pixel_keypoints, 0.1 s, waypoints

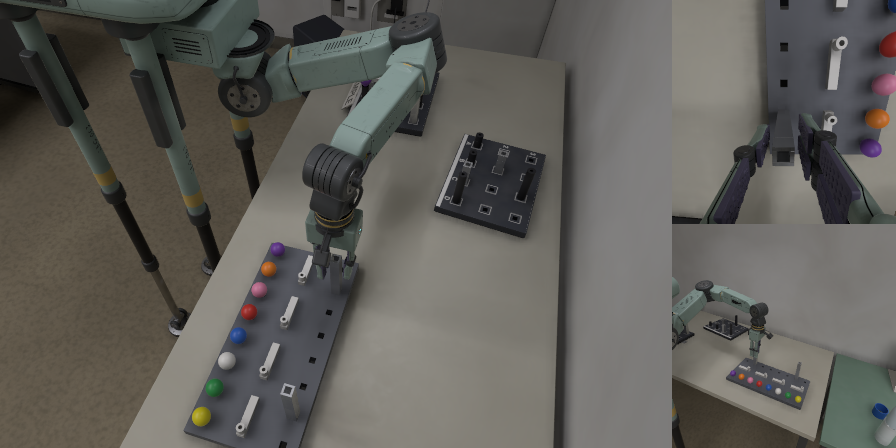R -1 78 932, 2 63 78, -96 -22 19, 32. Base. Camera 876, -1 -63 -78

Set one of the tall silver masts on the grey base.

R498508512512572510485563510 B500501500
